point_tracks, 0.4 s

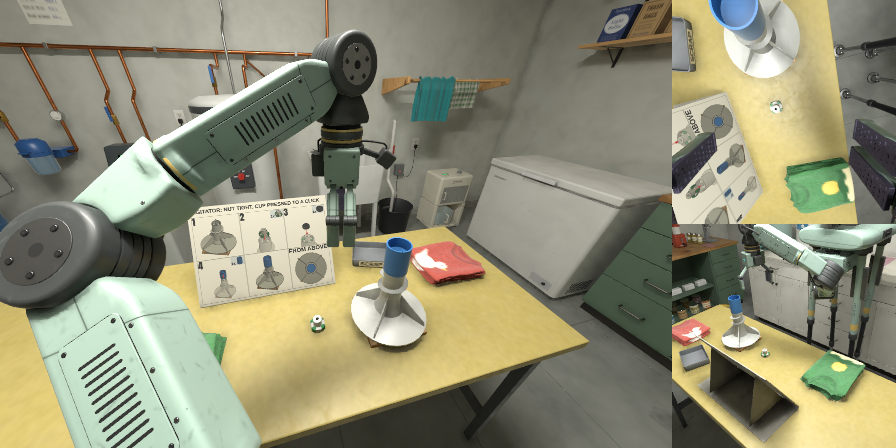R 9 2 424, 0 86 52, -1 52 -86, 120. Base. Camera 1369, 0 -86 -52
0: (340.4, 160.6, 0.362)
1: (339.3, 207.1, 0.484)
2: (340.0, 246.5, 0.364)
base: (0.000, 0.000, 0.000)

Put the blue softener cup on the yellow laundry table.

0: (341.0, 160.5, 0.361)
1: (339.7, 207.1, 0.483)
2: (340.5, 246.5, 0.364)
base: (0.008, -0.064, 0.000)
